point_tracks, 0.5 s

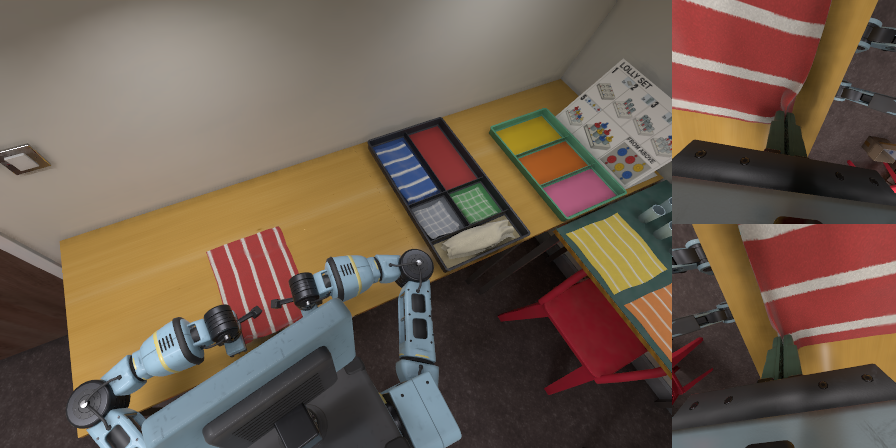R -87 278 1092, -1 51 86, -41 -79 46, 2. L -290 353 1044, -2 51 86, 41 79 -46, 2. Base. Camera 1943, 4 -46 -89
0: (305.0, 299.1, 0.988)
1: (308.6, 314.5, 1.086)
2: (306.0, 308.1, 1.097)
10: (229.1, 330.5, 0.941)
11: (239.9, 343.5, 1.039)
12: (237.8, 336.5, 1.049)
base: (0.000, 0.000, 0.000)

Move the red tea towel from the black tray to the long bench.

0: (306.2, 303.0, 0.991)
1: (308.9, 316.0, 1.093)
2: (306.3, 309.6, 1.102)
10: (230.1, 334.2, 0.944)
11: (240.4, 344.8, 1.045)
12: (238.3, 337.9, 1.055)
